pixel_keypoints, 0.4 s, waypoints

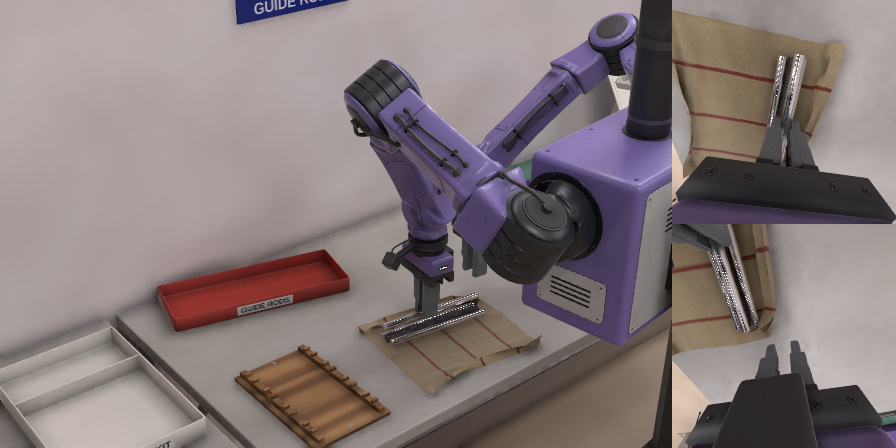R 263 80 1895, 1 88 47, -51 -40 76, 20. L 163 151 1803, 2 88 47, -50 -40 77, 12. Base. Camera 1815, -2 -89 -46

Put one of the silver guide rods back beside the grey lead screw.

R640477500642567501631556498 L590538502584619501593629503 B500500500
